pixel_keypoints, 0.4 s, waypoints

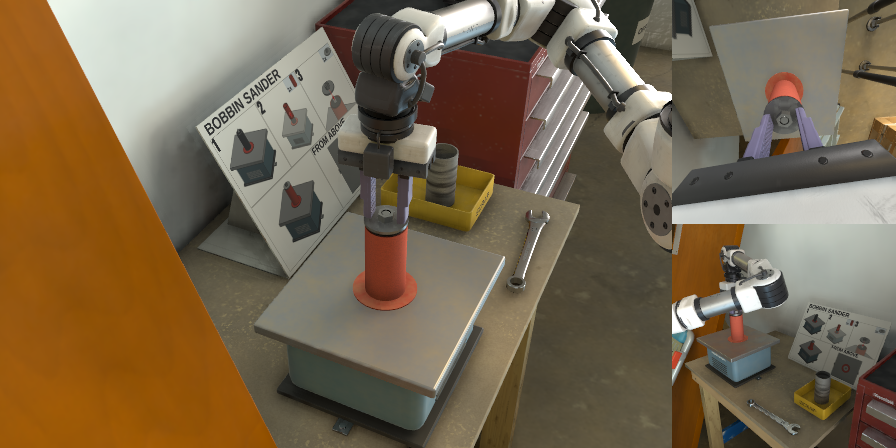R 64 -19 990, 3 79 61, 94 19 -28, 33. Base. Camera 877, -3 -79 -61

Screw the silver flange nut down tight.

R550357500531487482565468519 B500500500
